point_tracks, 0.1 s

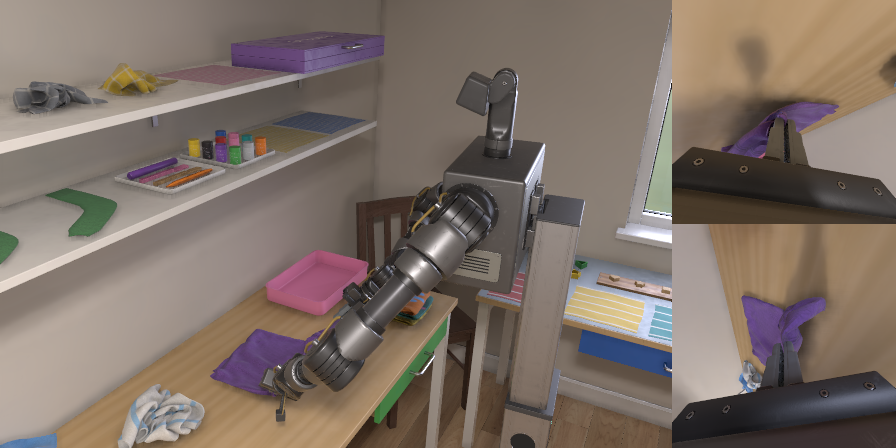R 7 303 1971, -71 63 30, 70 67 24, 3. L -172 463 1716, -29 37 88, -90 -41 -13, 4. Base. Camera 1152, 2 -92 -38
0: (364.2, 294.8, 1.935)
1: (334.6, 314.8, 1.968)
2: (339.6, 319.4, 1.973)
10: (283.0, 382.2, 1.610)
11: (269.7, 386.6, 1.714)
12: (277.4, 389.8, 1.717)
base: (0.000, 0.000, 0.000)

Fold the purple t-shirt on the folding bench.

0: (371.9, 303.4, 1.930)
1: (343.8, 325.1, 1.966)
2: (349.4, 329.5, 1.971)
10: (289.9, 388.3, 1.610)
11: (277.2, 394.7, 1.713)
12: (283.7, 397.3, 1.715)
